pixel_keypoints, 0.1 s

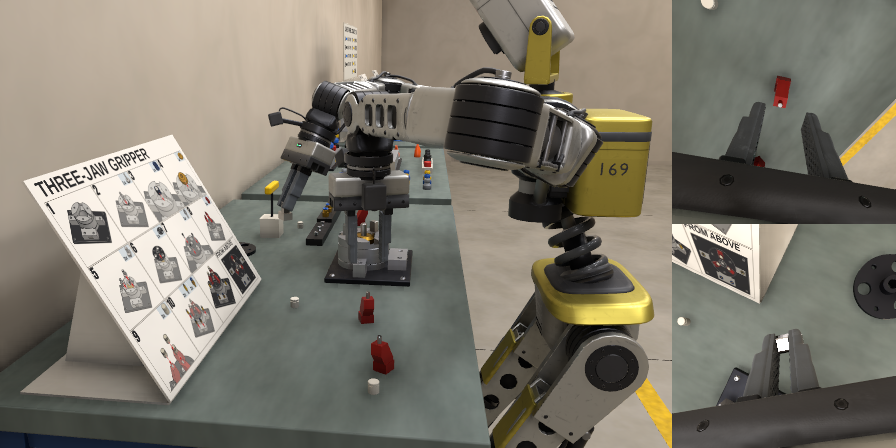R -92 -40 1175, -40 91 0, -49 -22 84, 11. L 48 44 943, 1 96 26, 98 -5 16, 36. Base. Camera 1257, 0 -97 -26

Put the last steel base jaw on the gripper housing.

R496374489472464496468461488 L531425500
